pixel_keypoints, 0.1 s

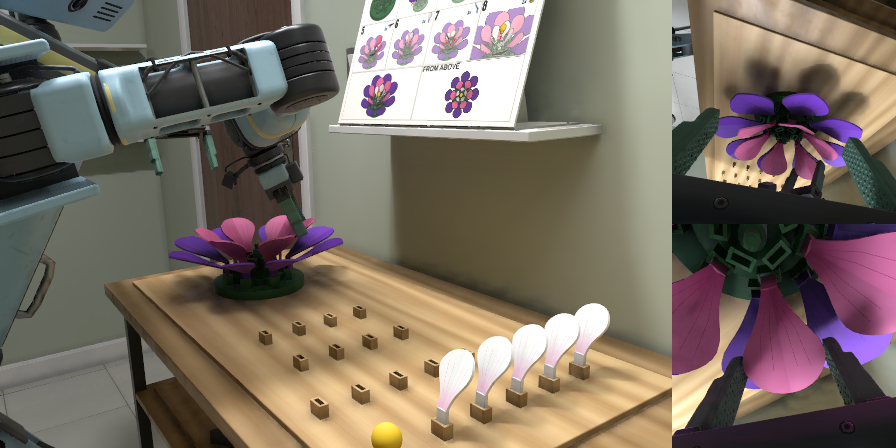R -66 3 1112, 43 88 19, -4 -19 98, 68. L -311 -120 1243, 29 94 -17, 80 -14 59, 110. Base. Camera 351, -4 -98 -21

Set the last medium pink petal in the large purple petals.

R436421502465514506465502498 L337334500 B500500500
